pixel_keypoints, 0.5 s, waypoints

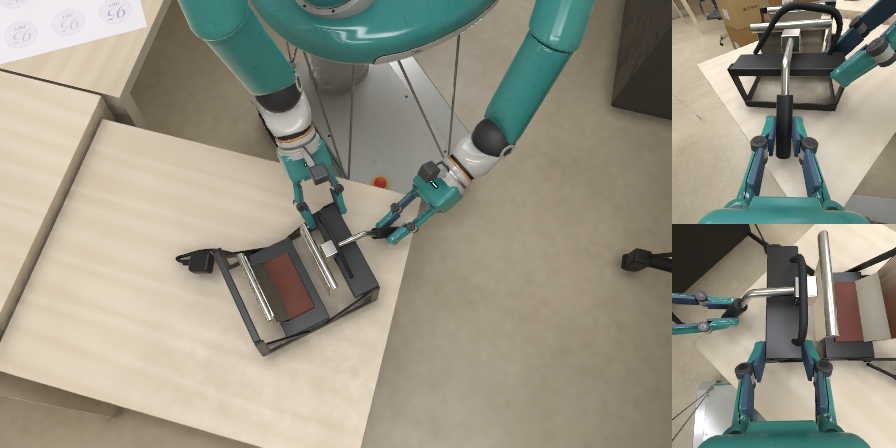R -19 -21 1072, 29 79 54, -88 44 -16, 45. L 95 11 1098, -73 66 20, -55 -73 40, 19. Camera 1079, 0 -35 -94

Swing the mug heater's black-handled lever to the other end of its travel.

R466390501503467501475489502 L610432486551491487563512488
